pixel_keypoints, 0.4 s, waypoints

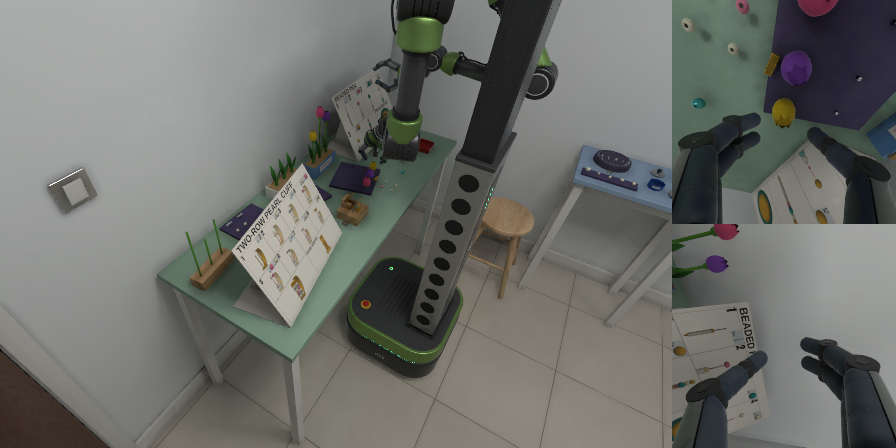R 166 -578 1497, -84 -24 48, -12 -78 -61, 36, tips 0 -27 145, 12 26 147, -12 26 147. L 158 -275 1615, 2 49 87, -99 -13 9, 50, tips 0 34 145, 12 -34 147, -12 -33 147. Base. Camera 983, 3 -73 -68

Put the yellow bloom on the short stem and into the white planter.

R570280500542286498541268503t500500500i500500500m500500500 L537384514529410513543412514t500496500i500503500m500503500 B500500500
